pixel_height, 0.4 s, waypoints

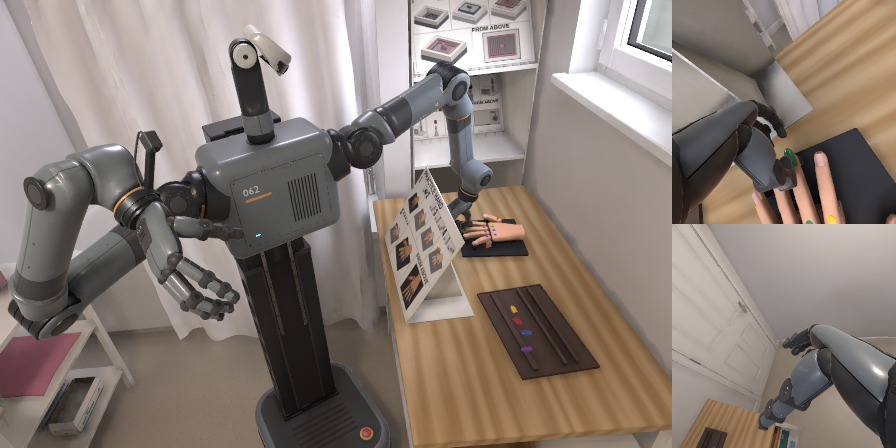R -188 377 484, 79 59 15, 2 22 -98, 96, tips 17 -13 122, 29 106 123, 6 107 125, -18 107 121. L 314 904 1241, 28 96 4, 96 -28 7, 16, tips 17 -24 107, 26 -69 109, 6 -44 74, -13 -40 66. Base. Camera 953, -6 56 83, 99 11 0

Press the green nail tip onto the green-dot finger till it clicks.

R231264575 L456231041500500500501t500500500i500500500m500500500r500500500
